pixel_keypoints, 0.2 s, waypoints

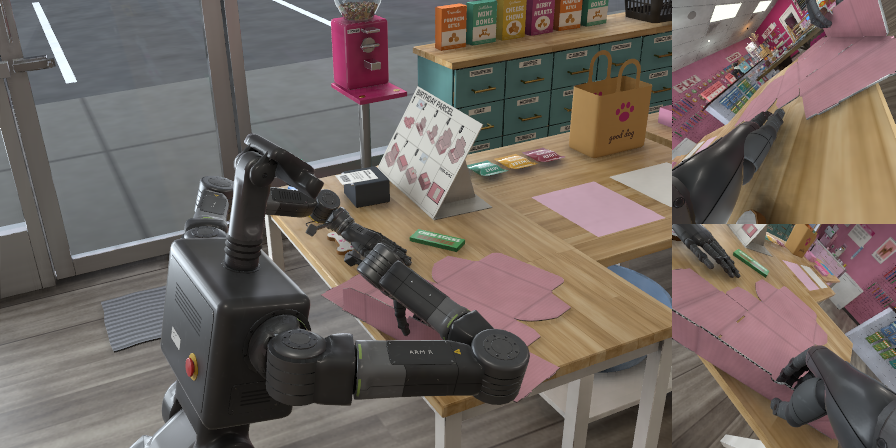R 163 216 1601, 5 89 45, 73 -34 59, 19, tips 15 28 124, 21 61 125, 4 64 125, -12 61 122, -28 67 110. L 102 128 1997, 31 91 28, -78 8 62, 29, tips 56 -104 74, 27 -143 96, 4 -153 102, -17 -142 101, -39 -120 88. Base. Camera 1738, -5 -89 -45

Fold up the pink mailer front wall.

R575578500570655501580645499t500504500i500495500m500496500r500495500l500494500 L524509500529571501546570499t500500500m499500500r499497496l499498497 B500500500
